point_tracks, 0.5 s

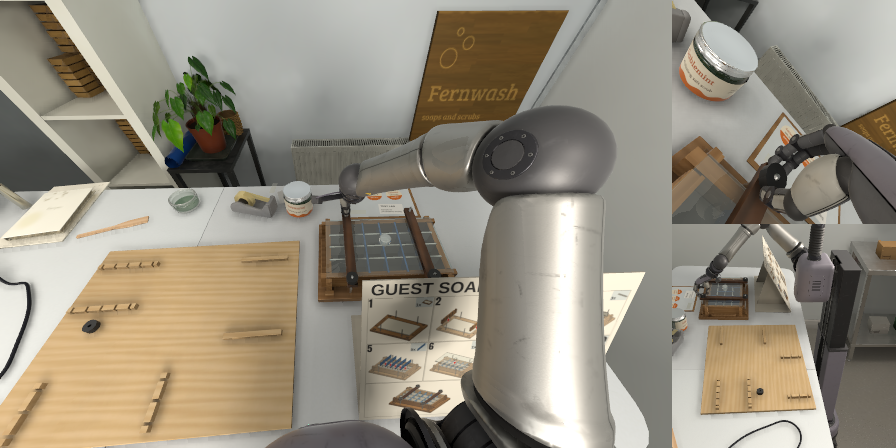R 29 -42 651, 0 67 75, 1 -75 67, 18, tips 11 24 104, 22 54 106, 5 55 105, -8 34 53. Base. Head -6 49. Camera 562, 0 -66 -75
0: (346.4, 174.4, 0.561)
1: (345.0, 213.3, 0.638)
2: (344.8, 204.0, 0.664)
3: (0.011, 0.024, 0.104)
4: (0.022, 0.054, 0.106)
5: (0.005, 0.055, 0.105)
6: (-0.008, 0.034, 0.053)
base: (0.000, 0.000, 0.000)
head: (-0.098, 0.850)

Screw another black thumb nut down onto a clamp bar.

0: (346.7, 174.3, 0.561)
1: (341.5, 209.6, 0.647)
2: (348.7, 207.2, 0.654)
3: (0.016, 0.052, 0.092)
4: (0.018, 0.037, 0.100)
5: (0.005, 0.041, 0.099)
6: (-0.008, 0.034, 0.050)
